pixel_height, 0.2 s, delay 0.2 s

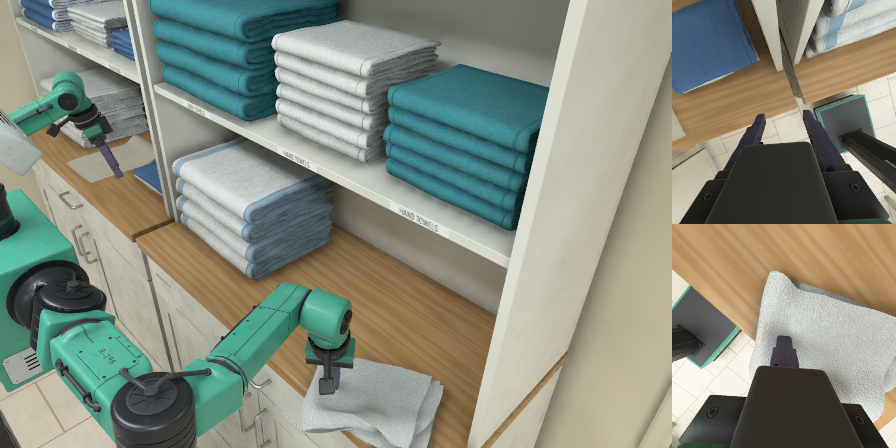R -3 782 655, 4 97 24, 99 0 -14, 0. L -573 626 1222, 23 97 12, 48 -1 -88, 55. Camera 810, 0 55 84, 100 0 0

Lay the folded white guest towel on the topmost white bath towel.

R328391026500482500500 L115167184
